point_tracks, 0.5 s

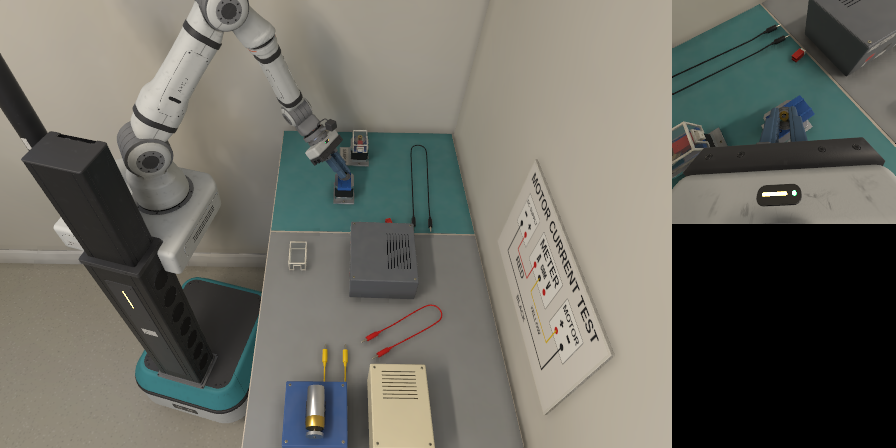R 23 -154 1367, 60 73 32, -51 66 -55, 13. Base. Camera 1045, 1 -64 -77
0: (318.2, 139.1, 1.328)
1: (345.5, 167.8, 1.376)
2: (340.0, 174.4, 1.358)
base: (0.000, 0.000, 0.000)

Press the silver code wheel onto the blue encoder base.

0: (318.9, 138.1, 1.324)
1: (344.6, 168.5, 1.371)
2: (341.2, 172.5, 1.359)
